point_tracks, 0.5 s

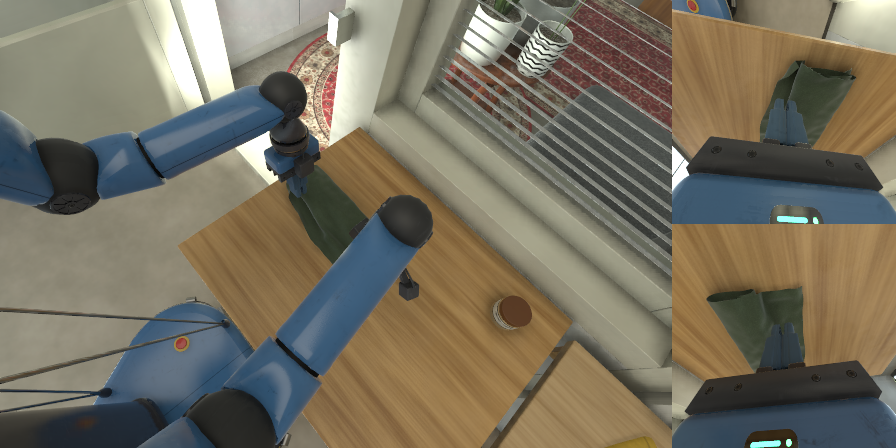R 45 68 661, -21 31 93, -76 55 -35, 5. L -80 -77 721, 1 55 83, 76 -55 35, 4. Base. Camera 679, 9 -43 -90
0: (378.0, 241.7, 0.550)
1: (362.7, 253.9, 0.666)
2: (353.4, 261.4, 0.657)
10: (290.3, 145.0, 0.621)
11: (301.8, 184.0, 0.725)
12: (292.6, 189.9, 0.717)
base: (0.000, 0.000, 0.000)

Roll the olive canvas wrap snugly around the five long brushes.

0: (351.1, 233.9, 0.584)
1: (346.2, 254.6, 0.696)
2: (338.8, 260.3, 0.689)
10: (302.0, 174.1, 0.628)
11: (305.1, 203.1, 0.739)
12: (297.7, 208.0, 0.732)
